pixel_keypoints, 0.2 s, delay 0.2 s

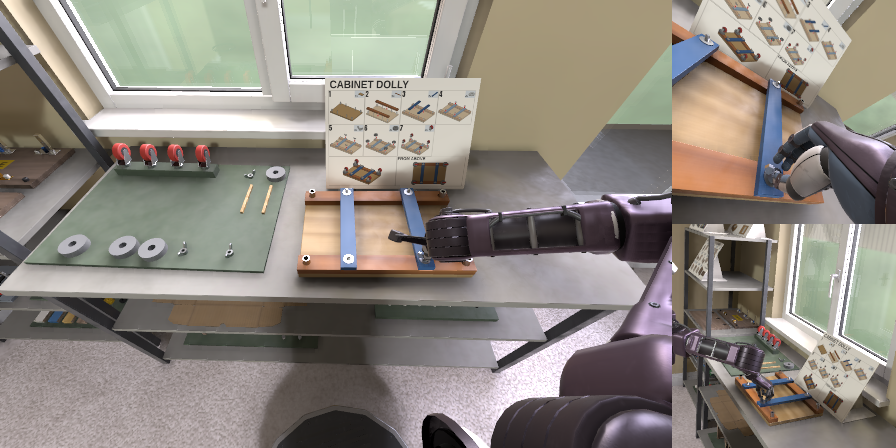R 199 64 589, 1 65 76, 43 -69 58, 9, tips 10 31 103, 20 52 105, 5 52 105, -8 34 53, -18 33 48. Base. Head -15 49. Camera 556, 0 -66 -75

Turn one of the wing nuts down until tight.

R607480478593550470590526490t503491502i499504500m500503500r500500502l500500501 B500500500 E501500
